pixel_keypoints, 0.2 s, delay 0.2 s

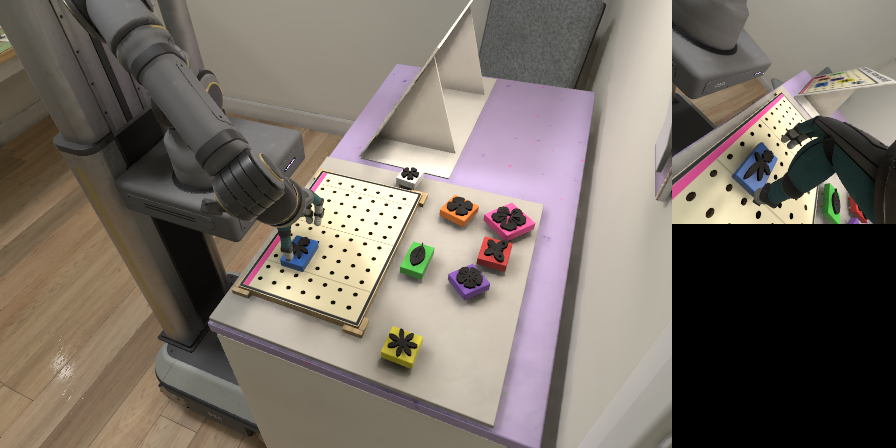R -54 18 747, 7 71 70, 40 -66 63, 68, tips 13 -1 105, 17 79 106, 3 79 106. Camera 608, -7 -71 -70

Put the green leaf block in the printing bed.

R536415459525541463549480467t500500500i500499500m500500500
